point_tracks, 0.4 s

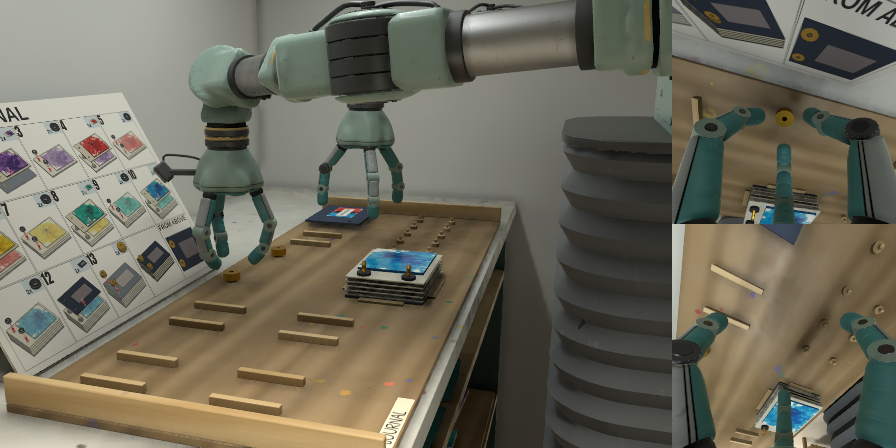R 47 -38 1193, 0 97 23, 93 9 -36, 130, tips 0 -73 147, 63 36 146, -64 37 147. L -148 41 1017, 0 97 23, -46 -20 86, 48, tips 0 32 147, 27 -16 147, -28 -16 147. Base. Camera 325, 0 -97 -23
0: (364.2, 126.6, 1.165)
1: (321.2, 196.4, 1.220)
2: (407.5, 203.3, 1.166)
3: (0.000, -0.073, 0.147)
4: (0.063, 0.036, 0.146)
5: (-0.064, 0.037, 0.147)
10: (226.9, 167.7, 0.989)
11: (221.6, 246.9, 1.046)
12: (238.0, 258.5, 0.987)
13: (0.000, 0.032, 0.147)
14: (0.027, -0.016, 0.147)
15: (-0.028, -0.016, 0.147)
base: (0.000, 0.000, 0.000)

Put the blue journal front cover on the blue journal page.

0: (354.9, 121.8, 1.238)
1: (312.5, 193.2, 1.241)
2: (393.4, 188.7, 1.289)
4: (0.064, 0.036, 0.146)
5: (-0.064, 0.037, 0.146)
10: (227.0, 167.7, 0.989)
11: (221.7, 246.8, 1.046)
12: (238.0, 258.4, 0.987)
13: (0.000, 0.033, 0.147)
